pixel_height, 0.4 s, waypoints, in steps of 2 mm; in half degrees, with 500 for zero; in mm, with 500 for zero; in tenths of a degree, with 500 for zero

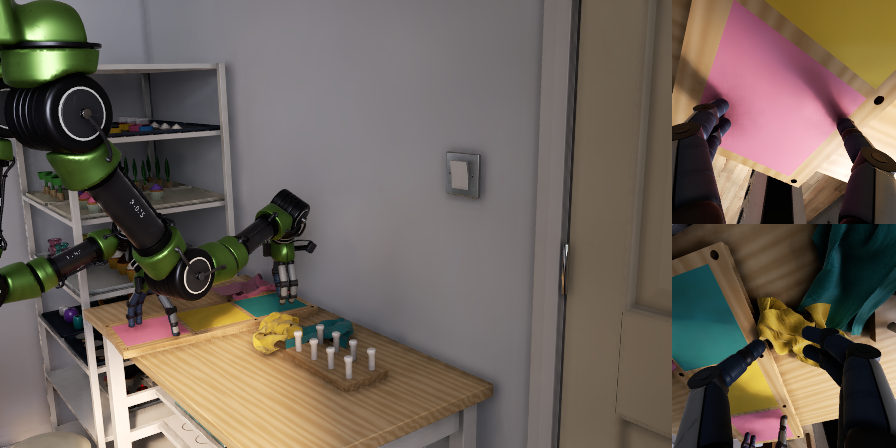R -143 512 1559, -1 100 0, 36 0 -93, 40, tips 0 -30 145, 12 28 146, -12 28 146. L -455 570 1524, 0 100 2, 85 1 -52, 120, tips 0 69 146, 12 -67 147, -12 -68 146. Base. Camera 1383, -1 21 98, 100 3 0

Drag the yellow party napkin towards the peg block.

R279291439500489500499t500500500i500500500m500500500 L153326404500500501498t500498501i500500500m500501500 B500500500
